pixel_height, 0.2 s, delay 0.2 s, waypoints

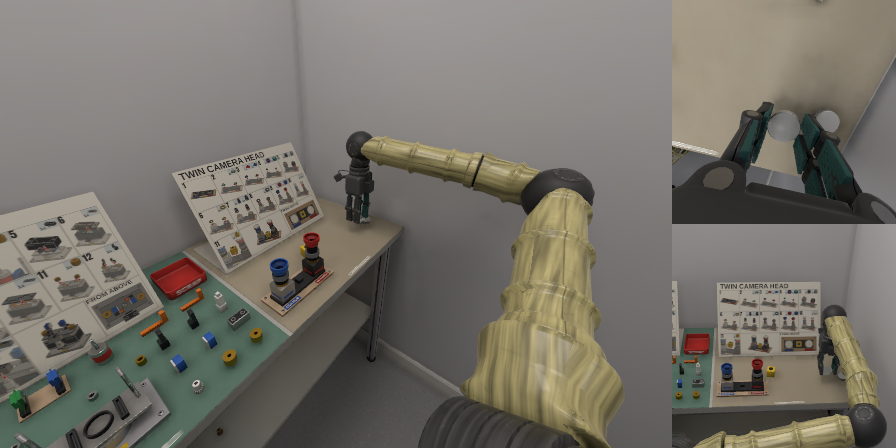R 73 427 779, 0 100 0, 61 0 79, 39. Base. Head -41 31. Camera 493, 0 51 86, 100 0 0

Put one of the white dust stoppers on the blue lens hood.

R347205128500500499493 B500500500 E500500
